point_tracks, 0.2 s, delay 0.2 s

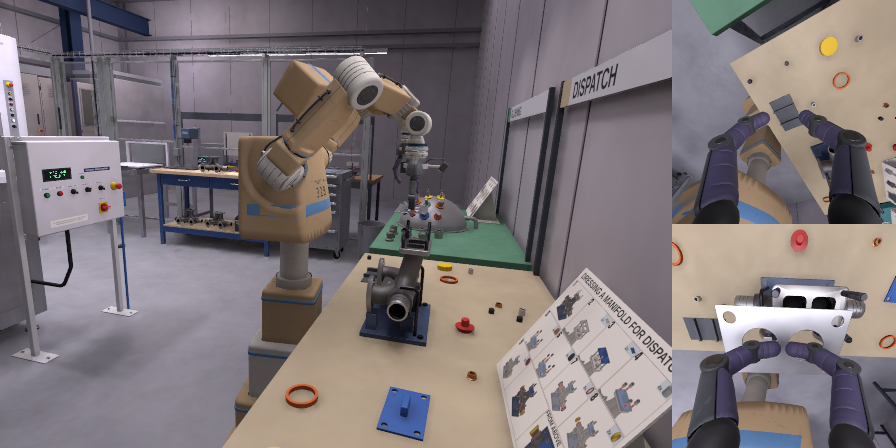R 215 -40 1137, -3 97 22, -27 21 -94, 4, tips 0 -11 130, 0 9 131. L 275 -173 1602, -3 97 22, 78 16 -60, 34, tips 0 26 146, 0 -25 147. Base. Camera 523, 4 -98 -22
0: (414.5, 165.9, 1.110)
1: (411.6, 208.0, 1.148)
2: (410.9, 209.5, 1.126)
3: (0.000, -0.011, 0.130)
4: (0.000, 0.009, 0.131)
10: (406.7, 148.6, 1.575)
11: (410.5, 180.0, 1.586)
12: (398.5, 178.7, 1.618)
13: (0.000, 0.026, 0.146)
14: (0.000, -0.025, 0.147)
base: (0.000, 0.000, 0.000)

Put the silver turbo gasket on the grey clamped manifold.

0: (420.8, 174.0, 1.068)
1: (417.3, 217.6, 1.105)
2: (416.7, 219.1, 1.086)
3: (0.000, -0.004, 0.125)
4: (0.000, -0.002, 0.123)
10: (406.6, 148.6, 1.575)
11: (410.5, 180.0, 1.585)
12: (398.5, 178.7, 1.618)
